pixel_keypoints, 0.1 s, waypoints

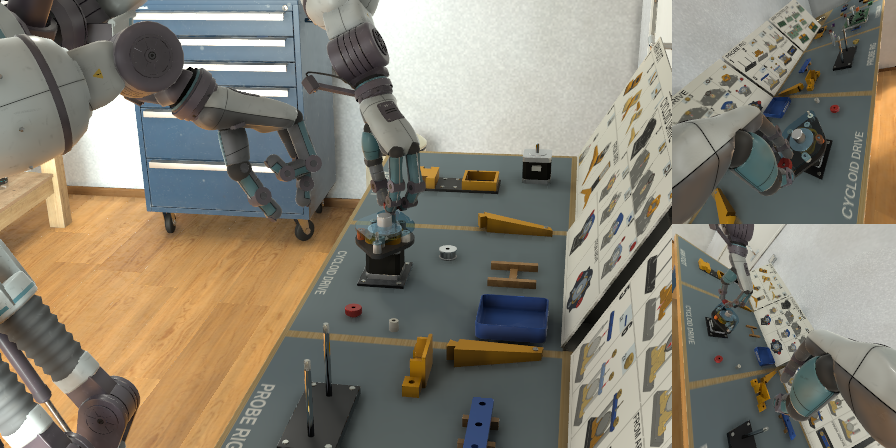R -62 -31 1257, 33 92 22, 85 -39 36, 10, tips 21 36 153, 24 79 155, 9 55 93. L 90 -42 1650, 2 93 37, -56 -29 77, 15, tips 21 -39 153, 33 -74 155, 8 -75 154. Base. Camera 691, -4 -93 -37

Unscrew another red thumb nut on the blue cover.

R417328501442466501460455499t500500500i500500500m500500500 L553357499549459496557463503t506471489i498514494m500512495 B500500500
